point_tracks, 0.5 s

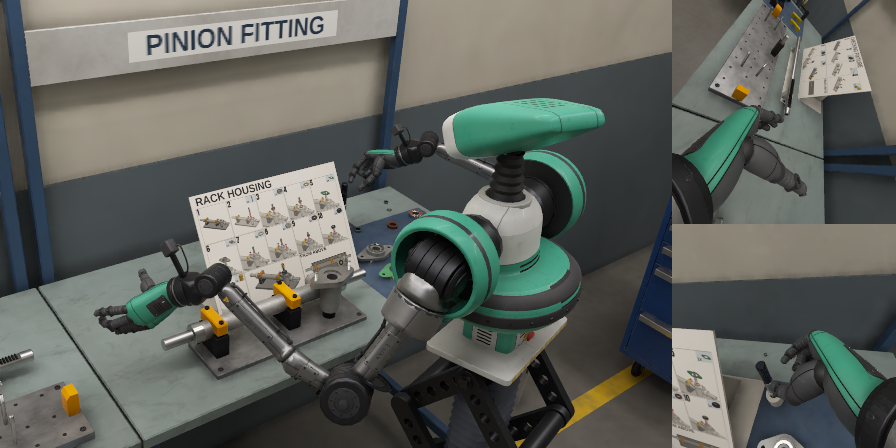R 57 -113 2057, -63 78 4, -52 -46 73, 19, tips 15 24 124, 15 71 125, 6 44 75, -10 40 66, -21 39 59. L -428 140 1510, -66 -14 74, 60 -68 41, 96, tips 15 12 123, 21 -106 124, 4 -106 125, -13 -107 122, -28 -104 102. Base. Camera 1091, 8 -87 -49
0: (383.7, 147.2, 2.052)
1: (359.8, 184.5, 2.043)
2: (352.2, 178.6, 2.071)
3: (0.015, 0.024, 0.124)
4: (0.015, 0.071, 0.125)
5: (0.006, 0.044, 0.075)
6: (-0.010, 0.040, 0.066)
7: (-0.021, 0.039, 0.059)
10: (149.6, 306.1, 1.421)
11: (141.7, 272.5, 1.534)
12: (100.0, 314.4, 1.486)
13: (0.015, 0.012, 0.123)
14: (0.021, -0.106, 0.124)
15: (0.004, -0.106, 0.125)
16: (-0.013, -0.107, 0.122)
17: (-0.028, -0.104, 0.102)
base: (0.000, 0.000, 0.000)

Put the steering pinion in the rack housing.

0: (376.6, 152.3, 2.047)
1: (352.6, 189.7, 2.038)
2: (345.0, 183.7, 2.066)
6: (-0.010, 0.040, 0.065)
10: (149.6, 306.2, 1.421)
11: (141.7, 272.6, 1.534)
12: (100.0, 314.4, 1.486)
